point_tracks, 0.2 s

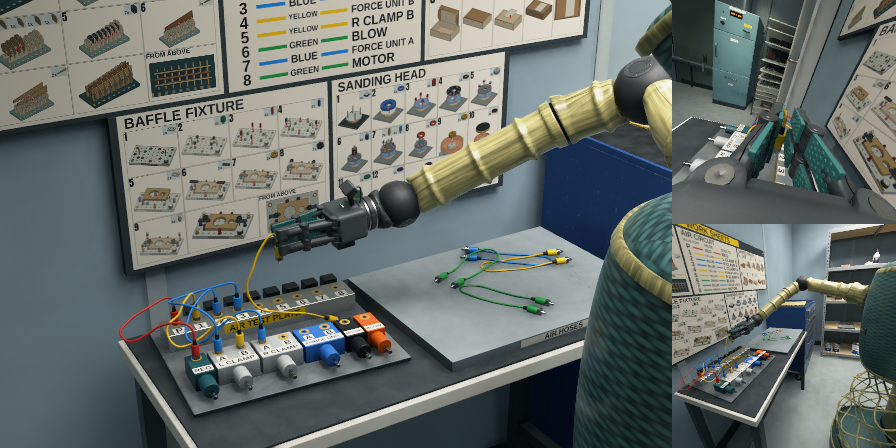R -92 24 1729, -90 26 -34, -42 -36 83, 13. Base. Camera 931, -2 -91 -41
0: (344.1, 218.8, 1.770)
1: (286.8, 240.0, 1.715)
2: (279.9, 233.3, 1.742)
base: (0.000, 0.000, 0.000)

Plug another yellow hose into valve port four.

0: (330.0, 234.0, 1.790)
1: (271.5, 253.9, 1.741)
2: (267.4, 249.6, 1.758)
